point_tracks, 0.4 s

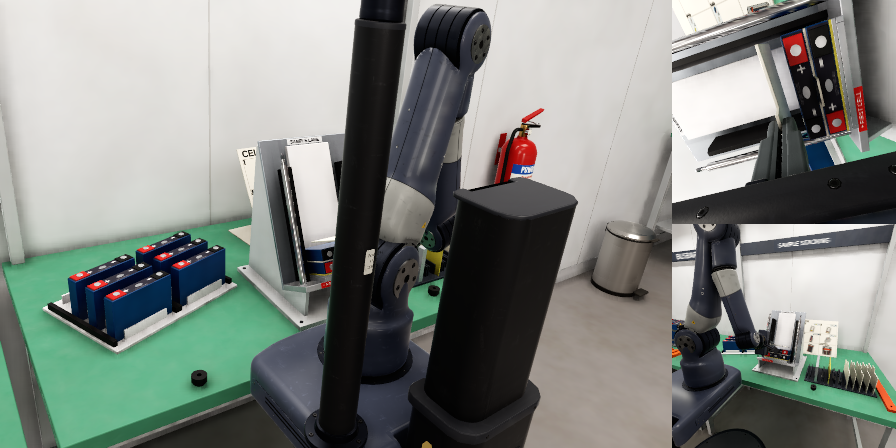R 65 22 1197, -56 6 83, 17 98 4, 2. Base. Camera 704, 8 -91 -40
0: (401.3, 230.5, 1.098)
1: (364.0, 228.3, 1.197)
2: (365.7, 238.2, 1.198)
base: (0.000, 0.000, 0.000)

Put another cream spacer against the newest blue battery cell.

0: (395.7, 233.9, 1.116)
1: (359.6, 231.8, 1.215)
2: (361.1, 240.7, 1.216)
